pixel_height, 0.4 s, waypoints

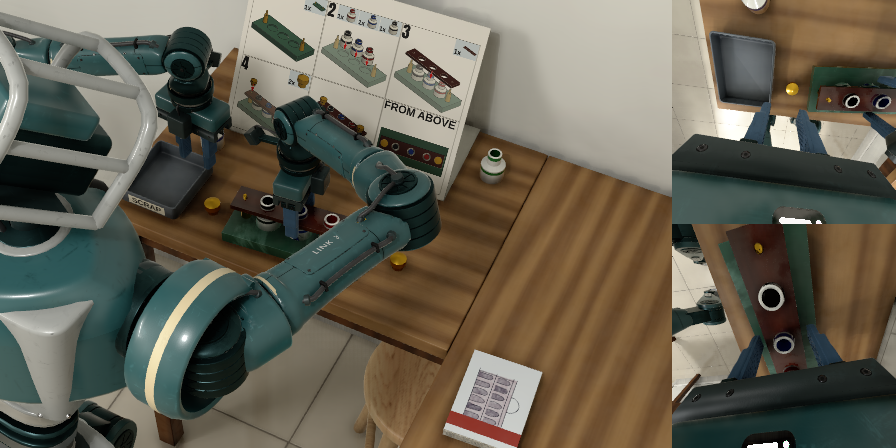R -33 1351 1190, 0 100 0, 34 0 94, 62. L -198 1281 1253, -1 100 0, 85 0 -52, 37. Base. Camera 1412, 1 76 65, 100 -2 0

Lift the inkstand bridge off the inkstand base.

R299214061500501500486 L197154132 B500500500
